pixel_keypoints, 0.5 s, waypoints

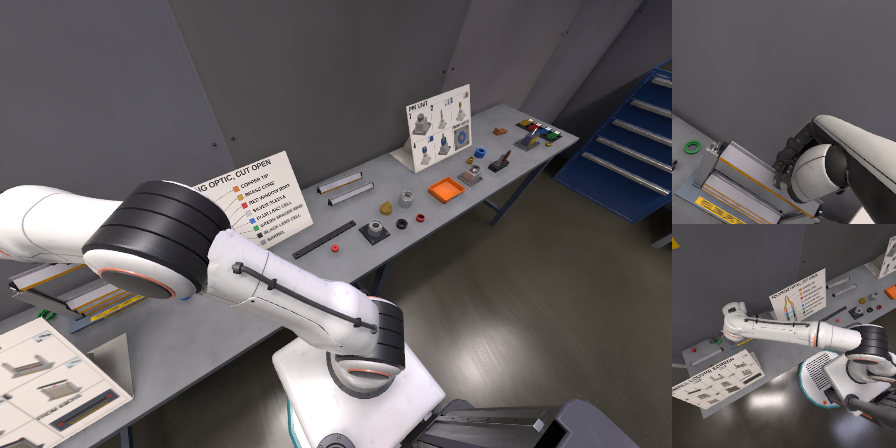R -679 79 606, -4 57 82, -54 -71 46, 0, tips 21 58 176, 33 76 178, 9 76 178, -14 61 80, -31 60 72. Base. Head -34 52. Camera 778, 0 -62 -79

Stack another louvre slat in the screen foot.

R182507510232549509232540509t502519493i498491496m499491495r500500500l501500500 B500501500
